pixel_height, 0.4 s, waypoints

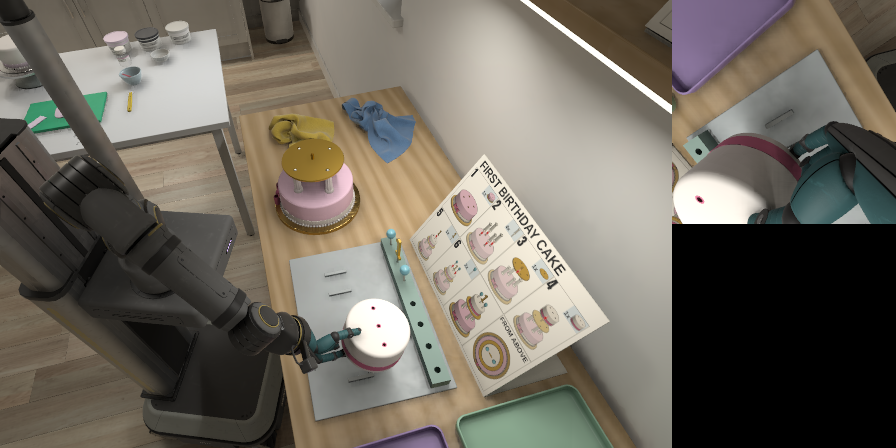R -3 731 315, 90 27 35, -25 96 -10, 37, tips 13 8 105, 13 79 105, 5 37 55. Base. Camera 882, -3 77 63, 100 4 0

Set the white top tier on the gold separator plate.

R350315252500500499485t504540488i503459494m500501498
